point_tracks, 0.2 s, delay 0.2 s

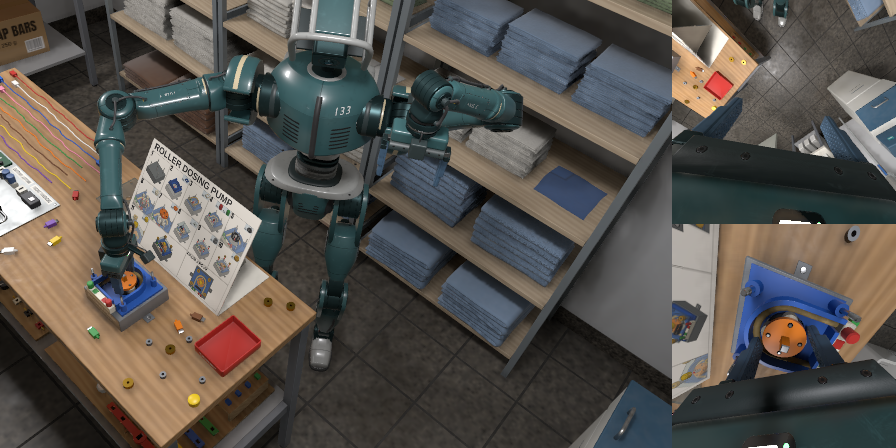R -540 139 1519, -13 68 72, -14 71 -69, 64. L 152 -105 1255, -13 68 72, 98 19 -1, 110. Base. Camera 2206, 12 -68 -72
0: (117.0, 247.2, 1.432)
1: (129.7, 265.1, 1.548)
2: (117.0, 290.6, 1.490)
10: (420.3, 127.9, 1.168)
11: (437.6, 179.0, 1.254)
12: (377.0, 167.2, 1.256)
base: (0.000, 0.000, 0.000)

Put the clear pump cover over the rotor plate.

0: (106.6, 221.8, 1.414)
1: (124.9, 243.8, 1.528)
2: (100.3, 264.3, 1.474)
